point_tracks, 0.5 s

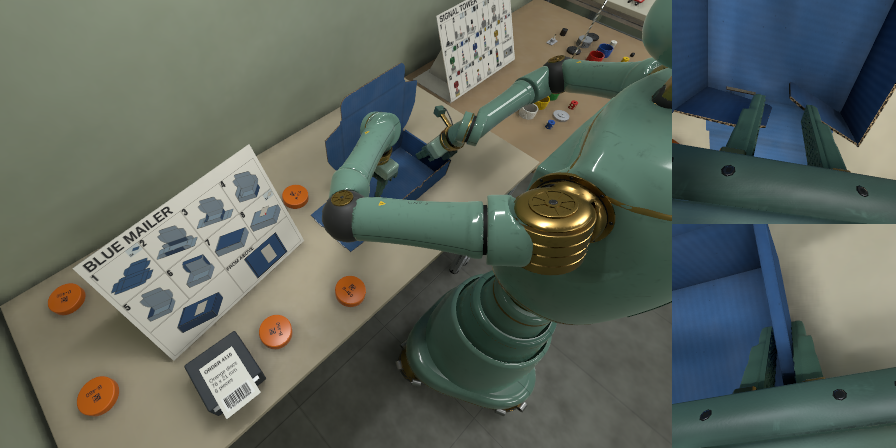R 269 -219 1147, -38 13 92, 73 -57 38, 16. L 102 -101 1023, 0 56 83, 69 61 -40, 36. Base. Camera 868, 1 -55 -83
0: (447.2, 139.4, 1.037)
1: (418.0, 155.2, 1.140)
2: (425.4, 149.5, 1.154)
10: (376.0, 155.8, 0.924)
11: (379.4, 192.3, 1.012)
12: (364.6, 180.7, 1.035)
base: (0.000, 0.000, 0.000)

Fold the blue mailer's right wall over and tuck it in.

0: (447.6, 141.3, 1.045)
1: (417.8, 153.8, 1.148)
2: (423.5, 149.4, 1.158)
10: (376.0, 155.4, 0.923)
11: (379.3, 191.9, 1.011)
12: (364.5, 180.3, 1.034)
